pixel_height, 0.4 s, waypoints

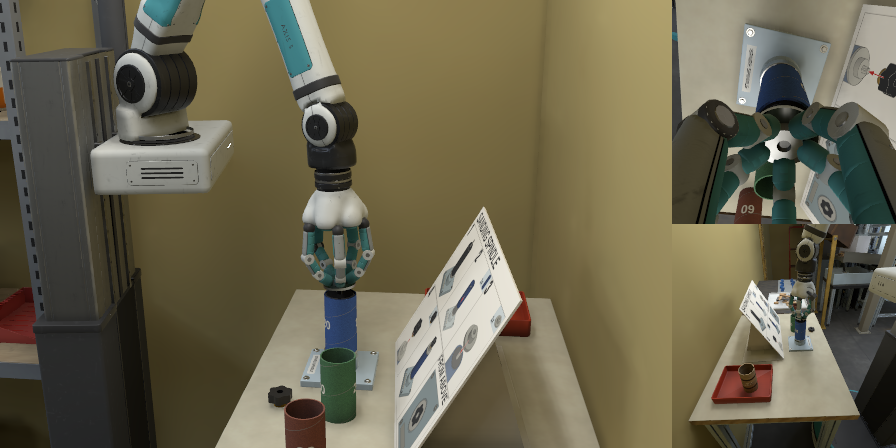R -3 443 1175, 4 100 -3, 64 -5 -76, 21, tips 0 -18 145, 18 -5 145, 11 15 145, -11 15 145, -18 -6 145. Camera 619, 0 29 96, 100 2 0

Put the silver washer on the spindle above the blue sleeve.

R338281165502500504485t500508496i485503492m491490493r508490494l515502492
